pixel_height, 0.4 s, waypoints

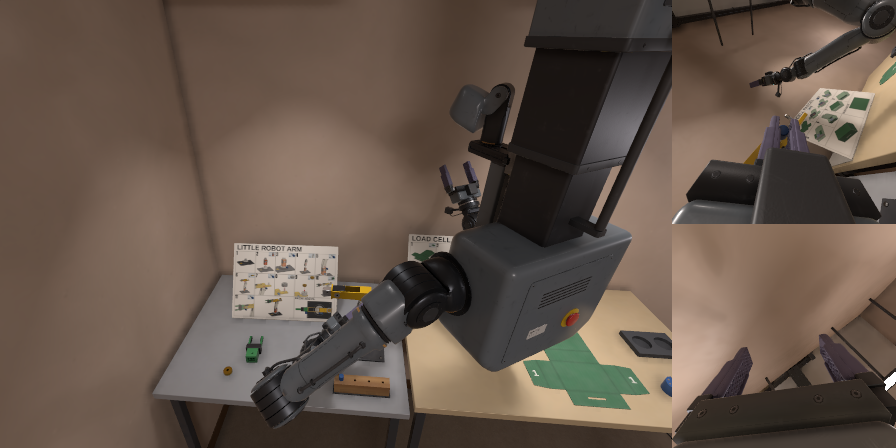R 422 417 1127, -27 -73 63, -92 0 -40, 94. L 100 773 800, 77 -46 44, 52 85 -4, 14. Base. Camera 1017, 0 50 87, 100 -1 0

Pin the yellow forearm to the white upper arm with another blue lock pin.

R454166600 L365305245497500500486 B500500500
